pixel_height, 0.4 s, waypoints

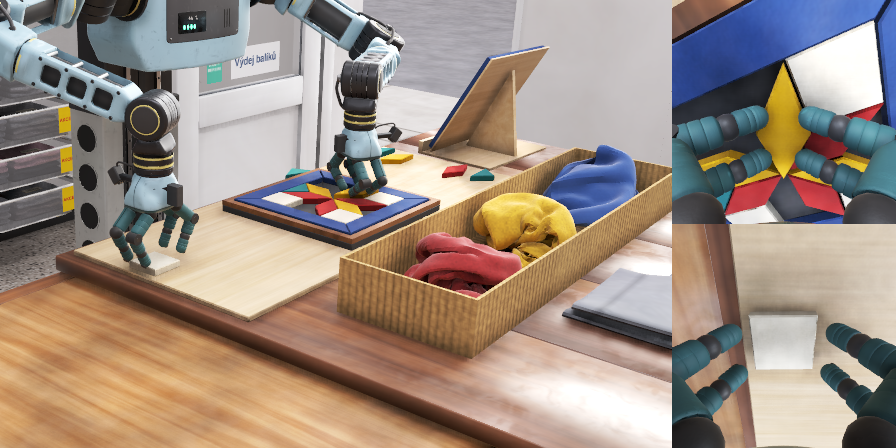R -250 565 1393, 0 100 0, 56 0 83, 60, tips 19 -38 120, 19 38 120, -19 38 120, -19 -38 120. L 66 564 1729, 1 100 1, 51 0 -86, 19, tips 19 17 109, 19 -18 109, -19 -17 109, -19 16 109. Base. Camera 594, 2 34 94, 100 -5 0

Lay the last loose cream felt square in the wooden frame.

R154264014500500500500t500500500i500500500m500500500r500500500 L356197027500500500485t500494497i500510494m500508495r500492495 B500500500
